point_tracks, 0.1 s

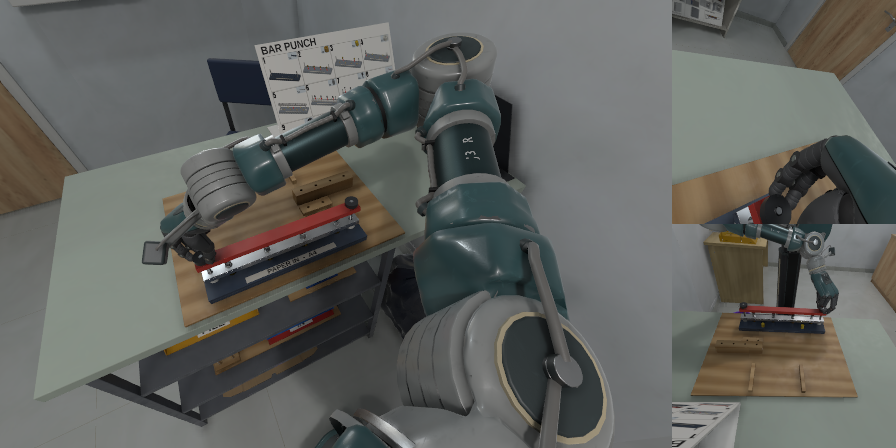R -244 57 534, 1 65 76, -91 -31 28, 19, tips 15 30 124, 25 65 125, 6 63 125, -10 43 56, -22 42 51. Base. Camera 1349, 0 -65 -76
0: (171.8, 208.7, 0.442)
1: (208.7, 258.0, 0.528)
2: (191.6, 250.6, 0.539)
3: (0.015, 0.030, 0.124)
4: (0.025, 0.065, 0.125)
5: (0.006, 0.063, 0.125)
6: (-0.010, 0.043, 0.056)
7: (-0.022, 0.042, 0.051)
base: (0.000, 0.000, 0.000)

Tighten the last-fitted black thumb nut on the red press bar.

0: (171.0, 209.5, 0.442)
1: (202.6, 259.3, 0.527)
2: (196.1, 251.0, 0.539)
3: (0.022, 0.060, 0.112)
4: (0.021, 0.050, 0.120)
5: (0.005, 0.051, 0.119)
7: (-0.021, 0.042, 0.051)
